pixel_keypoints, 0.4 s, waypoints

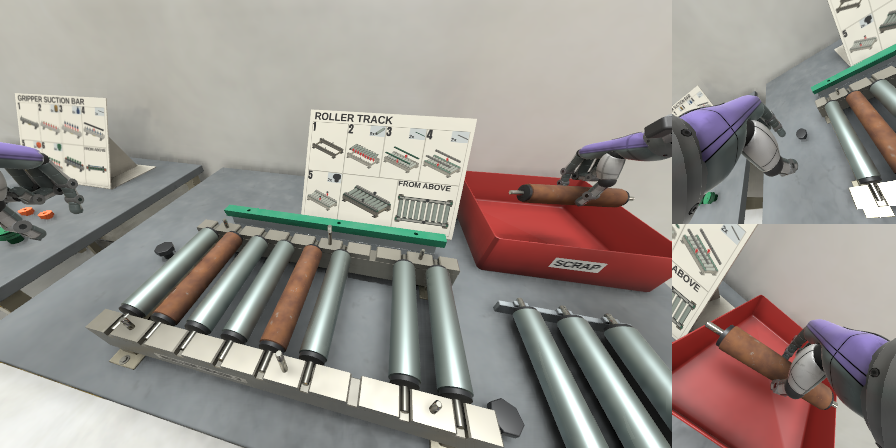R 499 -64 471, -1 78 62, 5 -62 78, 20, tips 16 23 124, 17 71 125, 6 45 63, -10 43 55. L -404 -9 322, 0 78 63, 0 63 -78, 26, tips 15 -18 124, 15 -76 125, 7 -43 74, -10 -40 66. Base. Head 0 39. Camera 1206, 0 -78 -63

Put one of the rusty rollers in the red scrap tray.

R745369671713449662708441631t502528491i502472490m500500500r500500500 L140360500202505494236474505t500500500m500500500r500500499 B500500500
